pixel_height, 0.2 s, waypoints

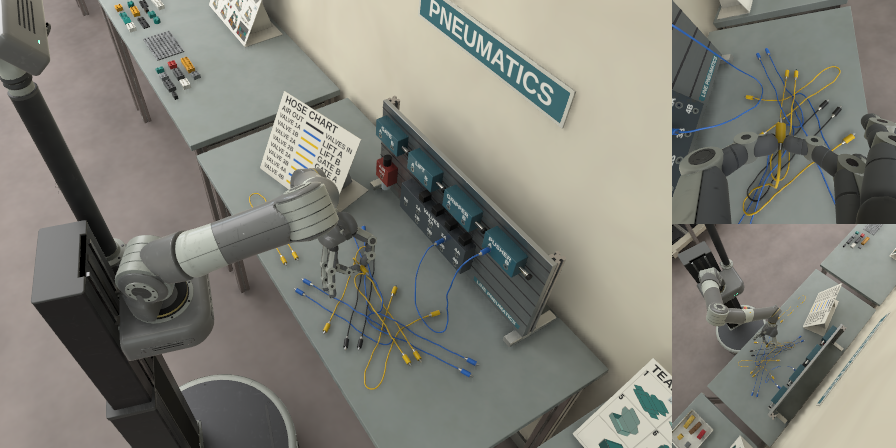R 35 1333 966, 48 78 -41, -82 24 -51, 6, tips 0 -20 158, 30 106 170, 0 9 161, -30 106 171. Base. Camera 1515, -2 76 64, 100 2 0

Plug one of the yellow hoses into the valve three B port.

R365255211509470494494t500516491i500499501m500475482r500498501 B500500500
